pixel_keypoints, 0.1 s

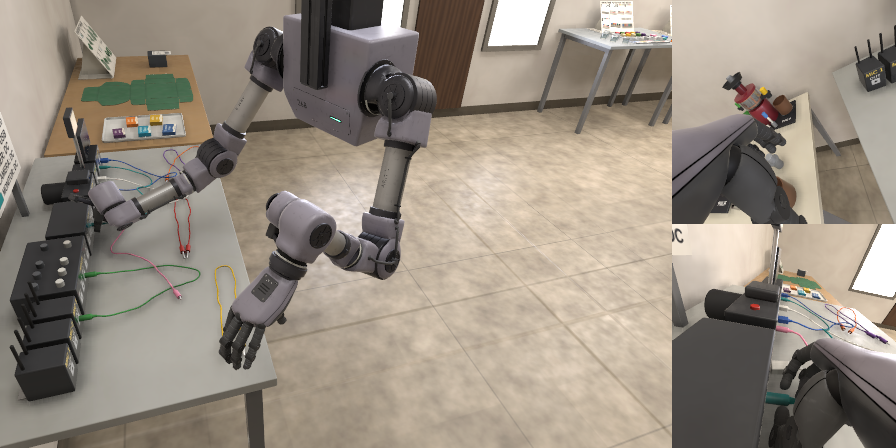R -728 5 1428, -45 74 50, -6 -58 81, 9, tips 15 29 108, 22 64 110, 5 43 74, -11 40 66, -27 38 59. L -142 196 816, -6 82 57, 71 -36 60, 96, tips 15 12 123, 26 -106 124, 5 -106 125, -16 -106 122, -40 -102 103. Base. Camera 897, 6 -82 -57

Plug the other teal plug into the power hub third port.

R272453496262502495267492500t500497500i500505501m500500500r500500500l500500500 L416588500t500500500i500500500m500500500l500500500 B500500500
